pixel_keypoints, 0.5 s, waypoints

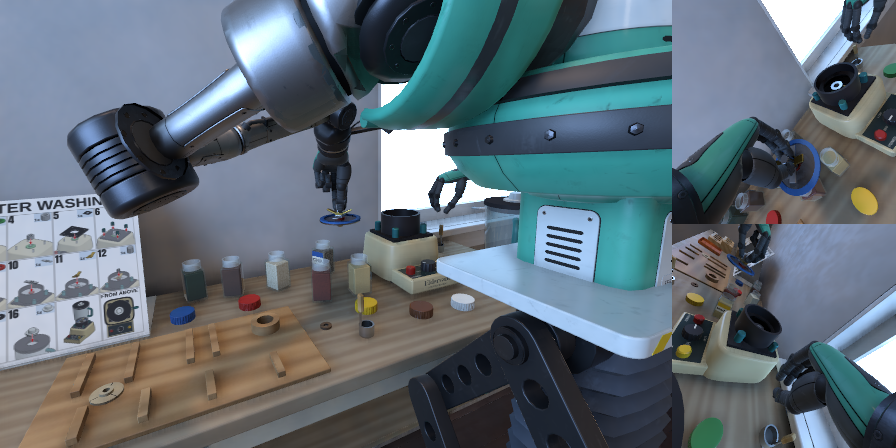R 311 -46 958, -23 94 25, -97 -24 0, 10, tips 15 35 124, 21 59 125, 4 60 125, -12 60 122, -27 62 109. L 9 -41 722, 1 96 28, 5 28 -96, 6, tips 15 -37 124, 23 -57 125, 6 -59 125, -10 -43 56, -22 -41 51. Base. Camera 343, -3 -97 -24

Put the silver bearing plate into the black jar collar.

R618415500612478500599472500t500500500i500500500m500500500r500500500l500500500 L560374669559446668556444654t503483494i498510496m500509496r500500500l500500500 B500500500
